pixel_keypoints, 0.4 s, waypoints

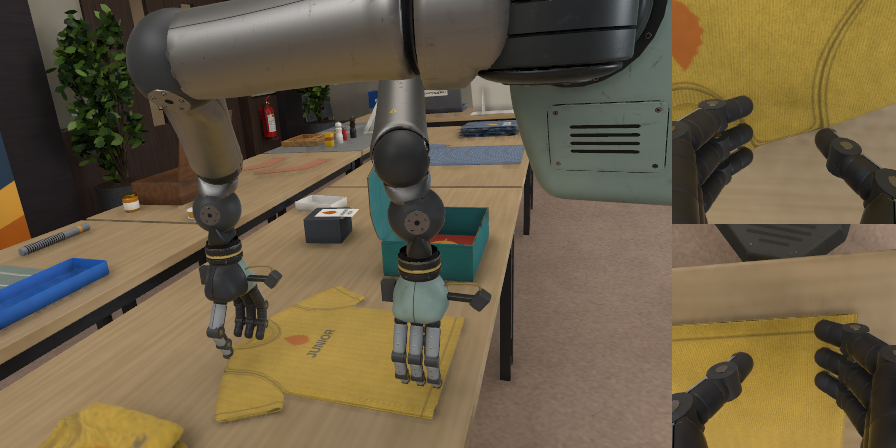R 133 207 754, 11 94 31, -38 33 -87, 47, tips 0 -33 145, 23 31 147, 0 32 147, -23 32 147. L -170 199 877, 9 95 28, -38 30 -88, 48, tips 0 34 145, 23 -32 147, 0 -32 147, -23 -32 147. Base. Camera 480, -9 -95 -30

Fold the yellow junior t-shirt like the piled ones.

R585624514594712511583752506t500500500i500500500m500500500r500500500 L395597509395706511417672514t500500500i500500500m500500500r500500500 B500500500
